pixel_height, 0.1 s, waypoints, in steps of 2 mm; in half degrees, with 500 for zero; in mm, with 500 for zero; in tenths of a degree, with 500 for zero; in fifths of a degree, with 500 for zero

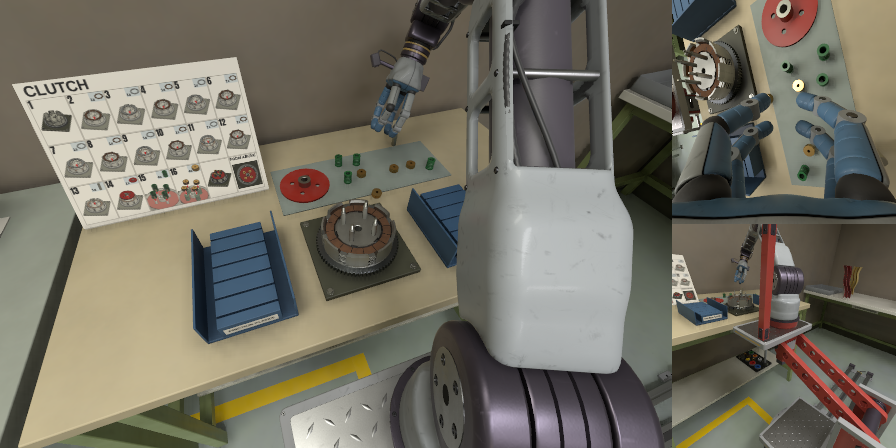R 116 381 638, -36 84 -41, -10 40 91, 28, tips 19 -22 147, 18 22 146, -18 22 146, -18 -22 146. Base. Head -19 49. Camera 1373, 0 76 65, 100 0 0

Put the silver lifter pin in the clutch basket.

R391116486532505517501t500500499i500500501m500500500r500500500 B500500500 E498500
